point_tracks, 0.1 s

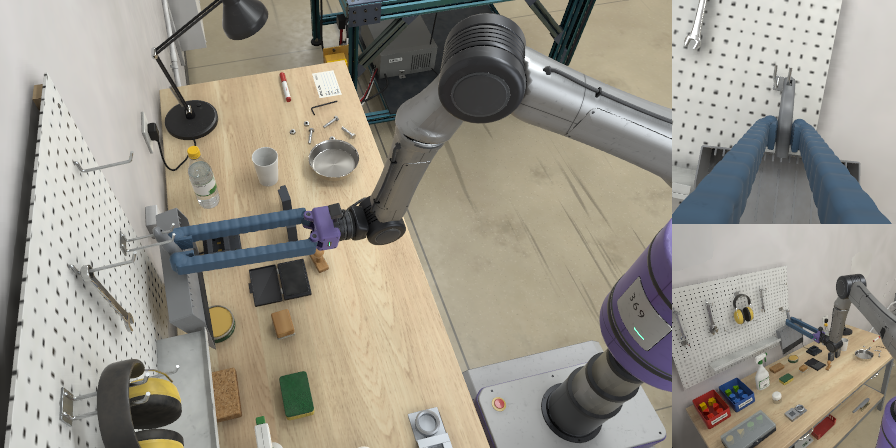R -296 52 1065, -96 15 -24, -26 -83 49, 21. Camera 1270, -1 -57 -82
0: (243.4, 239.9, 1.094)
1: (182.5, 258.9, 1.055)
2: (180.0, 240.8, 1.075)

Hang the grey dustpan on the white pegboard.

0: (243.5, 240.4, 1.095)
1: (183.3, 265.3, 1.048)
2: (179.3, 234.2, 1.083)
